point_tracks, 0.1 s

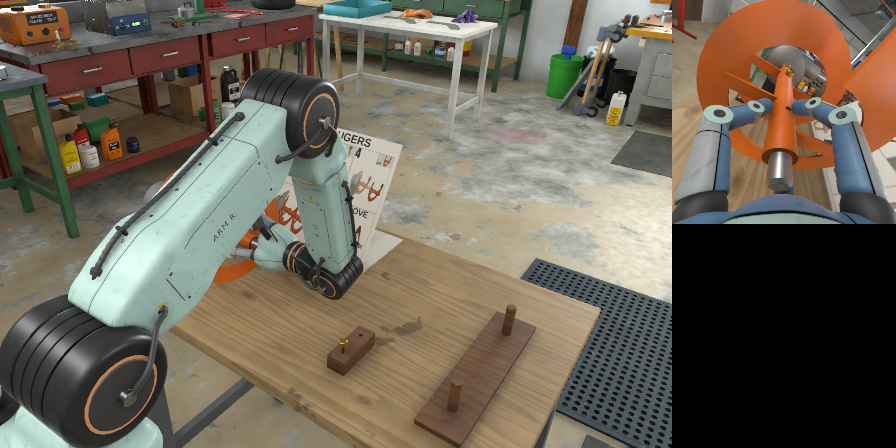R -200 21 1085, -80 -26 54, 60 -40 69, 28, tips 0 -23 145, 16 10 145, -21 12 147. Base. Camera 694, 2 -87 -49
0: (279.9, 250.1, 1.020)
1: (226.8, 238.2, 1.069)
2: (244.1, 228.5, 1.102)
3: (0.000, -0.023, 0.145)
4: (0.016, 0.010, 0.145)
5: (-0.021, 0.012, 0.147)
base: (0.000, 0.000, 0.000)

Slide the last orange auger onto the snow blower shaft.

0: (279.6, 250.0, 1.019)
1: (225.6, 238.7, 1.067)
2: (244.6, 228.1, 1.103)
3: (0.000, -0.024, 0.145)
4: (0.019, 0.011, 0.145)
5: (-0.022, 0.013, 0.146)
base: (0.000, 0.000, -0.001)
